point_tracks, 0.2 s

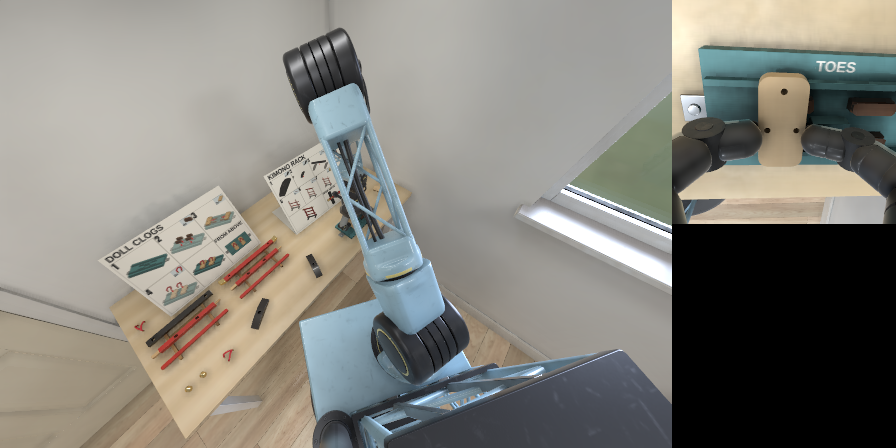R 74 -9 1084, 5 54 84, 65 -66 39, 26, tips 0 -27 158, 30 111 167, 0 22 160, -30 111 167. Base. Camera 906, 0 -59 -81
0: (351.4, 205.5, 0.983)
1: (347.9, 224.4, 1.075)
2: (354.1, 217.9, 1.093)
3: (0.000, -0.027, 0.158)
4: (0.030, 0.111, 0.167)
5: (0.000, 0.022, 0.160)
6: (-0.030, 0.111, 0.167)
base: (0.000, 0.000, 0.000)

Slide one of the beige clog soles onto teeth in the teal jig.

0: (352.2, 204.6, 0.985)
1: (349.7, 222.5, 1.080)
2: (353.9, 218.1, 1.092)
3: (0.000, -0.025, 0.157)
5: (0.000, 0.019, 0.159)
6: (-0.030, 0.111, 0.168)
